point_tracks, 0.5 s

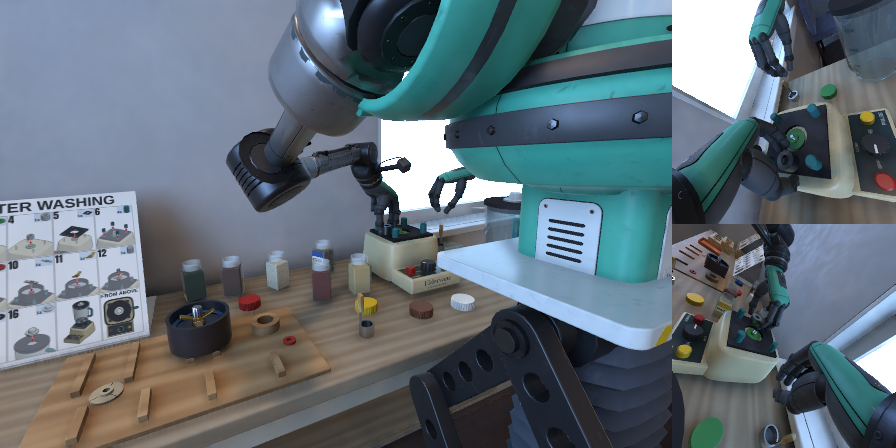R 311 -46 958, -23 94 25, -97 -24 0, 10, tips 15 35 124, 21 59 125, 4 60 125, -12 60 122, -27 62 109. L 134 8 875, 3 97 23, -58 21 -79, 42, tips 15 -18 124, 23 -75 125, 6 -75 125, -10 -40 66, -21 -39 59. Base. Camera 343, -3 -97 -24
0: (454.9, 166.7, 0.928)
1: (446.5, 208.3, 0.958)
2: (436.7, 205.9, 0.958)
3: (0.015, 0.035, 0.124)
4: (0.021, 0.059, 0.125)
5: (0.004, 0.060, 0.125)
6: (-0.012, 0.060, 0.122)
7: (-0.027, 0.062, 0.109)
10: (385.8, 180.7, 0.847)
11: (380.0, 228.4, 0.850)
12: (390.7, 223.4, 0.899)
13: (0.015, -0.018, 0.124)
14: (0.023, -0.075, 0.125)
15: (0.006, -0.075, 0.125)
16: (-0.010, -0.040, 0.066)
17: (-0.021, -0.039, 0.059)
base: (0.000, 0.000, 0.000)

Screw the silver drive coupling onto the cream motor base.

0: (454.9, 166.7, 0.928)
1: (446.6, 208.3, 0.958)
2: (436.7, 205.9, 0.958)
5: (0.004, 0.059, 0.125)
7: (-0.027, 0.061, 0.109)
10: (386.0, 180.9, 0.846)
11: (381.1, 228.2, 0.854)
12: (390.1, 224.0, 0.895)
13: (0.015, -0.023, 0.124)
14: (0.023, -0.070, 0.125)
15: (0.006, -0.071, 0.125)
16: (-0.011, -0.040, 0.066)
17: (-0.021, -0.039, 0.060)
